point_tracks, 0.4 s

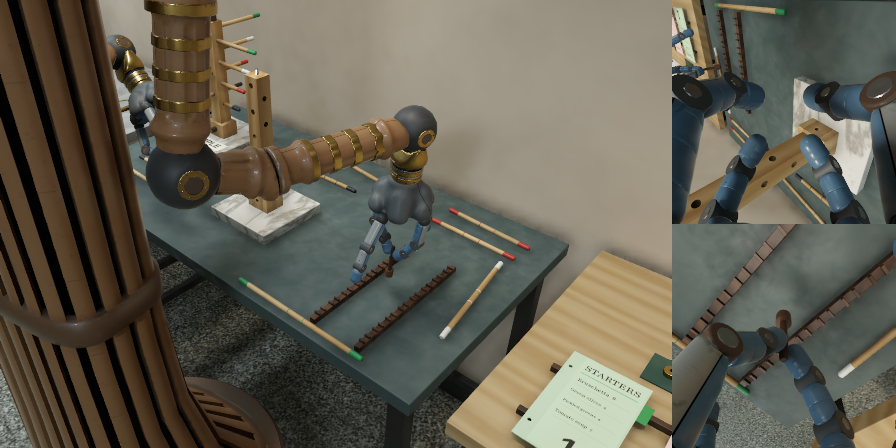R 117 52 1276, -7 78 62, 74 46 -50, 2, tips 0 -10 178, 115 0 177, 0 12 179, -116 0 177. L -355 -173 1452, 56 82 -6, -81 57 12, 52, tips 0 36 179, 36 0 179, 0 -36 179, -36 0 179. Camera 1657, 1 -83 -56
0: (400.3, 201.3, 1.202)
1: (387.9, 245.8, 1.282)
2: (396.5, 251.1, 1.271)
3: (0.000, -0.010, 0.178)
4: (0.115, 0.000, 0.177)
5: (0.000, 0.012, 0.179)
6: (-0.116, 0.000, 0.177)
10: (154.5, 107.3, 1.459)
11: (170.6, 158.0, 1.456)
12: (194.8, 140.1, 1.447)
13: (0.000, 0.036, 0.179)
14: (0.036, 0.000, 0.179)
15: (0.000, -0.036, 0.179)
16: (-0.036, 0.000, 0.179)

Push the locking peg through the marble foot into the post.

0: (387.0, 191.9, 1.185)
1: (367.7, 231.7, 1.271)
2: (374.9, 237.6, 1.264)
3: (0.000, -0.002, 0.173)
4: (0.116, 0.000, 0.176)
5: (0.000, -0.003, 0.170)
6: (-0.115, 0.000, 0.177)
10: (158.0, 111.4, 1.454)
11: (174.1, 162.3, 1.451)
12: (198.5, 144.2, 1.442)
